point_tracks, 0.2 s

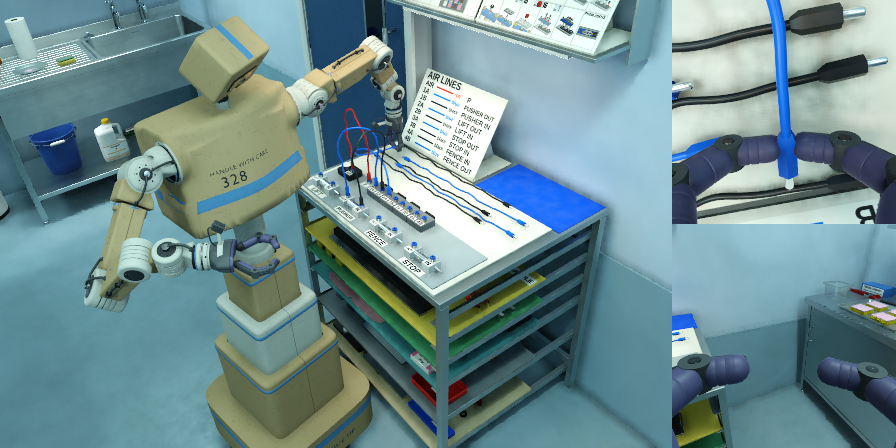R -120 63 1282, 100 -4 3, 5 58 -81, 40, tips 0 -29 130, 0 28 131. L 229 -284 2286, 11 81 58, -35 -51 78, 6, tips 0 13 129, 0 -9 128. Base. Camera 1157, -10 -81 -58
0: (223.0, 254.9, 1.278)
1: (279.6, 243.9, 1.306)
2: (278.7, 261.5, 1.257)
3: (0.000, -0.029, 0.130)
4: (0.000, 0.028, 0.131)
10: (393.1, 120.3, 2.217)
11: (393.3, 147.3, 2.296)
12: (396.2, 150.1, 2.276)
13: (0.000, 0.013, 0.129)
14: (0.000, -0.009, 0.128)
base: (0.000, 0.000, 0.000)

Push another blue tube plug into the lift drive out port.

0: (222.8, 255.1, 1.278)
1: (279.4, 244.1, 1.306)
2: (278.6, 261.7, 1.257)
3: (0.000, -0.028, 0.131)
4: (0.000, 0.027, 0.130)
10: (391.6, 108.2, 2.186)
11: (390.6, 136.8, 2.261)
12: (392.9, 138.9, 2.246)
13: (0.000, 0.002, 0.122)
14: (0.000, 0.007, 0.119)
